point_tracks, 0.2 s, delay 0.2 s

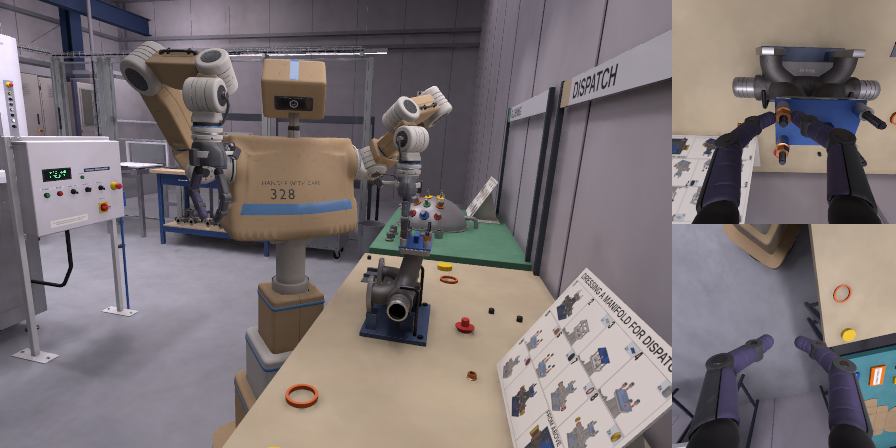R -260 -20 834, -3 98 22, 84 15 -52, 24, tips 0 -20 145, 0 20 146. L 179 18 1059, -4 98 21, 20 -20 96, 16, tips 0 16 146, 0 -17 146. Base. Camera 523, 4 -98 -22
0: (206.9, 154.4, 0.808)
1: (201.9, 211.8, 0.845)
2: (216.2, 214.6, 0.822)
3: (0.000, -0.020, 0.145)
4: (0.000, 0.020, 0.146)
10: (406.7, 184.3, 1.033)
11: (403.5, 228.5, 1.076)
12: (403.0, 231.5, 1.042)
13: (0.000, 0.016, 0.146)
14: (0.000, -0.017, 0.146)
base: (0.000, 0.000, 0.000)

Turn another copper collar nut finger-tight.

0: (206.9, 154.4, 0.808)
1: (201.9, 211.8, 0.845)
2: (216.2, 214.7, 0.822)
10: (406.9, 184.3, 1.034)
11: (403.6, 229.0, 1.069)
12: (403.3, 230.7, 1.050)
13: (0.000, 0.001, 0.140)
14: (0.000, 0.003, 0.138)
